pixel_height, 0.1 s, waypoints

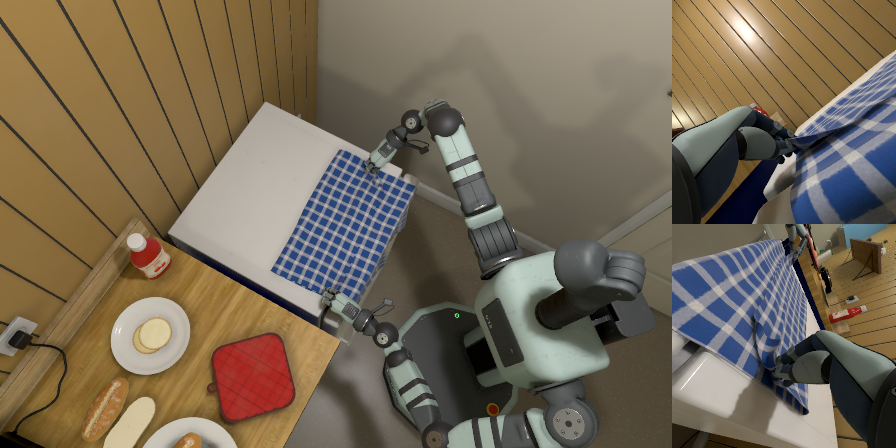R 181 1394 776, -26 96 7, -65 -12 -75, 0, tips 12 39 105, 19 43 106, 2 41 106, -10 38 102. L 40 1393 375, -57 66 50, 61 74 -28, 0, tips 12 -40 104, 21 -44 106, 4 -37 104, -10 -36 101. Camera 1417, 4 92 39, 100 -5 0

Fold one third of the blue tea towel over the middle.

R374168021502503496500t501500499i499499499m501501499r500505500 L327292024500500500501t500502499i497503498m500495501r499493501
